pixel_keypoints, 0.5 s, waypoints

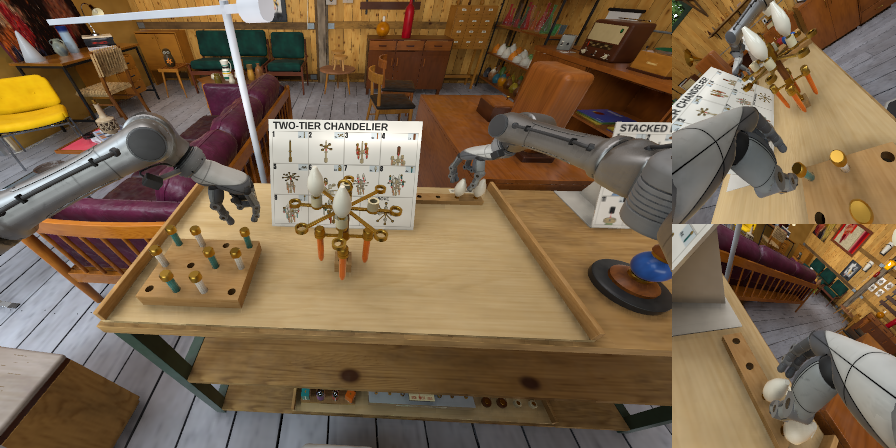R 404 -132 816, 0 74 67, -46 -60 66, 43, tips 14 21 134, 26 80 135, 7 80 135, -11 44 71. L -222 -13 602, 0 74 68, -98 14 -16, 21, tips 14 -25 135, 16 -78 136, 7 -47 80, -11 -44 71. Base. Camera 1335, 0 -74 -68

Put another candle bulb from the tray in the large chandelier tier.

R636392514627447525619440501t501510499i499490500m499489499r500500500 L391425499397492499415489499t500500500i500500500m500500499r500500500 B500500500
